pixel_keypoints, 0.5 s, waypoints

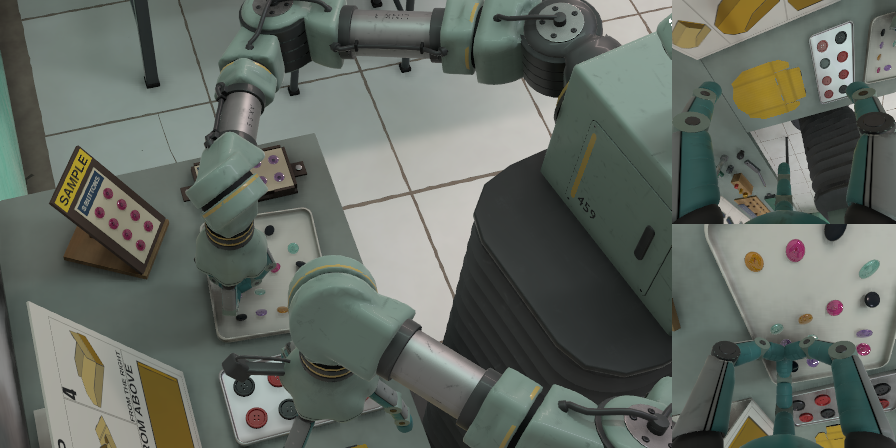R -136 91 1504, -4 55 84, 84 47 -27, 0, tips 0 -7 133, 7 4 133, -6 4 134. L -11 204 1171, -4 55 84, -48 -74 47, 142, tips 0 82 147, 71 -41 147, -71 -41 147. Base. Camera 1331, 4 -55 -84

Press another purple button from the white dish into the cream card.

R395532504392598503405609504t500504498i495497496m506496496 L493714500 B500500500
